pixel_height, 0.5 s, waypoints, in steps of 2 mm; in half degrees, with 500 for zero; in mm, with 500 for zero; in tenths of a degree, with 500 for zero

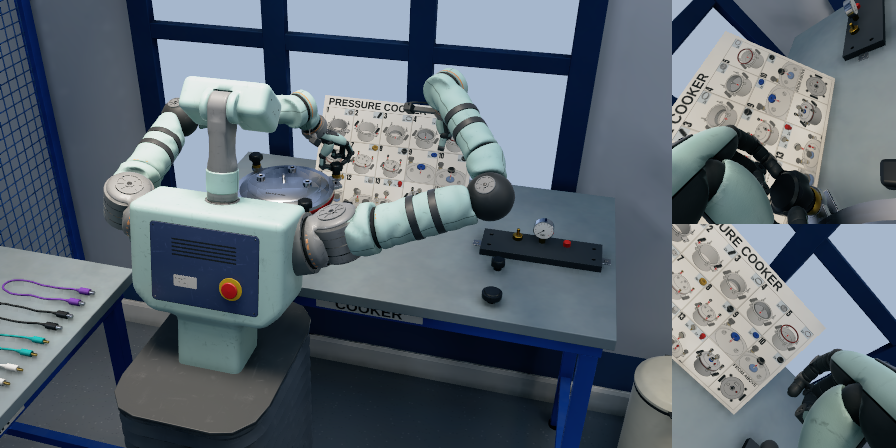R 241 783 1625, 0 100 0, 33 0 94, 28, tips 13 11 90, 13 67 91, 5 36 62. L -9 893 1736, -1 100 1, -85 0 -53, 19, tips 14 -17 91, 14 -60 92, 5 -37 57. Base. Camera 1924, -1 52 85, 100 1 0

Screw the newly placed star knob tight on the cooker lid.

R444145571500500500499t500500500i500500500m500500500 L336167515499626500485t500493498i502509497m500499497 B500500500
